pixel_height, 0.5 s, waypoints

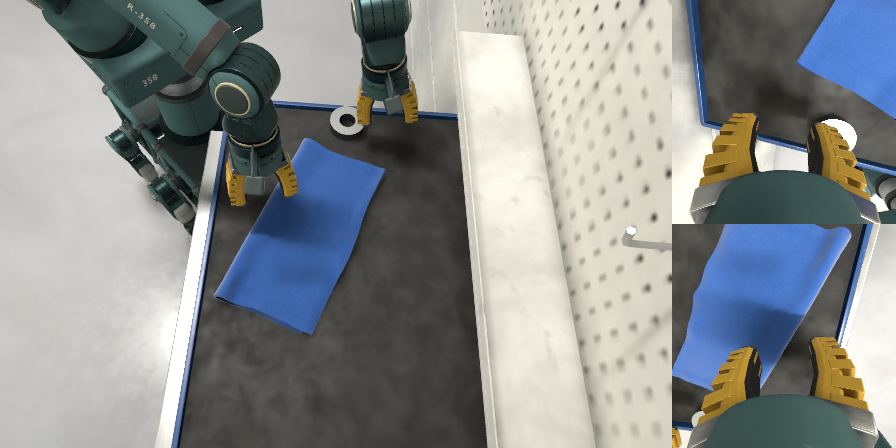R -68 629 337, 5 97 -23, -97 0 -25, 51. L 133 641 500, 21 97 -12, -98 21 4, 52. Camera 713, 6 91 41, 100 -7 0

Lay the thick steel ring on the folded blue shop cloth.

R286128064505513512499 L403109052495485506499
